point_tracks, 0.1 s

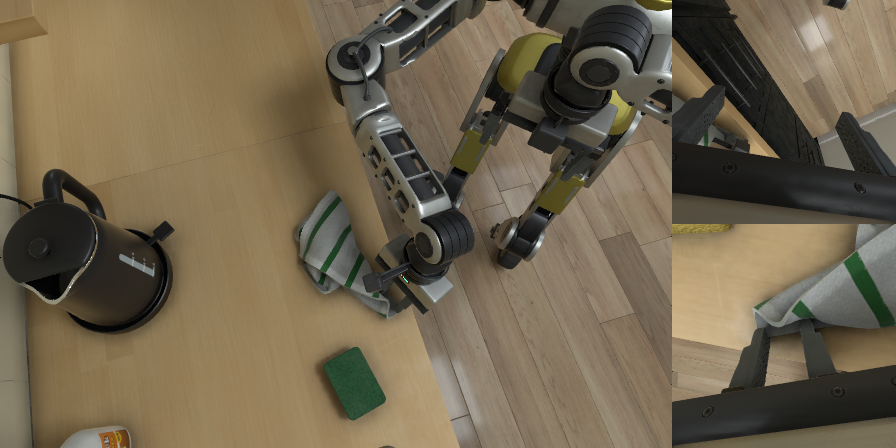R 96 121 783, -21 50 84, -63 -73 27, 31. L 267 -99 651, 0 34 94, 88 45 -17, 110. Camera 1706, 0 -34 -94
0: (418.2, 265.1, 0.682)
1: (402.5, 307.0, 0.776)
2: (382.3, 283.7, 0.789)
10: (566.0, 101.0, 0.538)
11: (571.2, 172.0, 0.640)
12: (483.0, 132.3, 0.662)

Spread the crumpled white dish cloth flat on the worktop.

0: (416.2, 267.9, 0.685)
1: (400.3, 308.6, 0.780)
2: (381.3, 286.7, 0.793)
10: (566.0, 101.2, 0.538)
11: (571.1, 172.1, 0.640)
12: (483.0, 132.4, 0.662)
